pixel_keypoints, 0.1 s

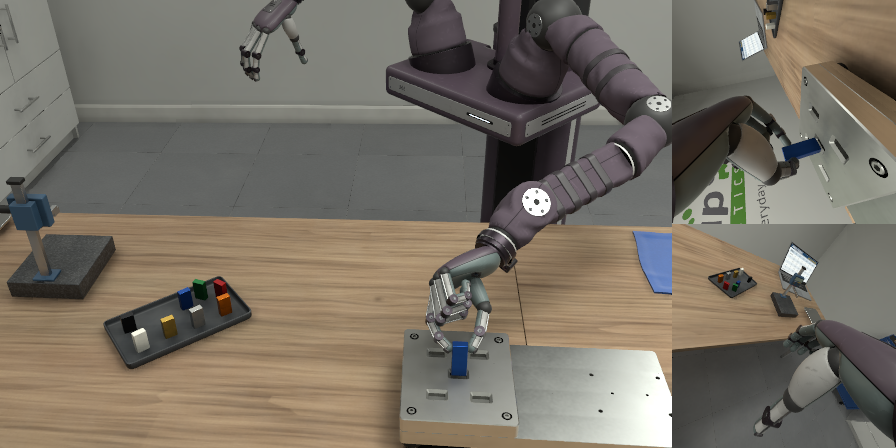R -126 -356 1610, 5 84 54, -78 37 -50, 114, tips 15 -24 137, 21 109 141, 4 109 141, -13 110 136, -28 111 118. L 183 179 1059, -7 89 -44, 99 2 -10, 8, tips 15 -24 139, 15 -58 141, 7 -37 67, -9 -36 58, -23 -35 52. Camera 849, -5 -84 -54

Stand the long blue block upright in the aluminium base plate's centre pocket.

R439186500467254500419276500 L620574505628686506615684505t500493499i501506498m500500500r500500500l500500500
